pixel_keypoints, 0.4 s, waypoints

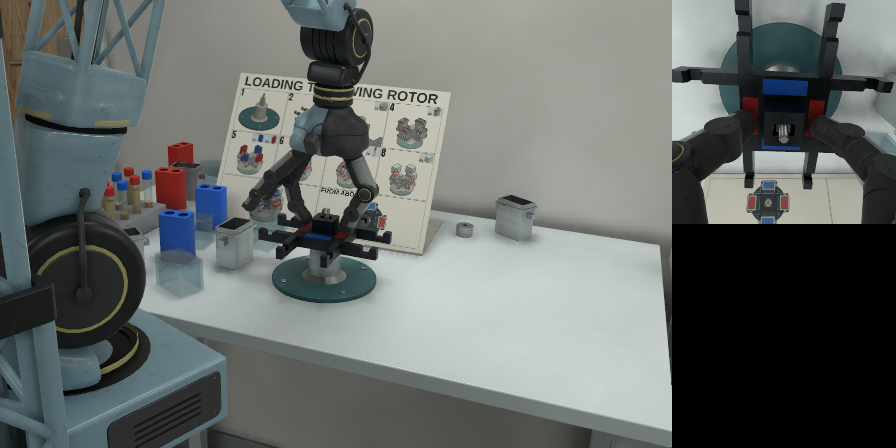R -16 -14 1163, -6 93 36, -94 -18 30, 47, tips 0 -37 176, 30 117 163, 0 34 178, -30 117 163. Base. Camera 514, 3 -93 -36

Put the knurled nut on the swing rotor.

R494370498511487498468475499t500500500i500506495m500500500r500506495
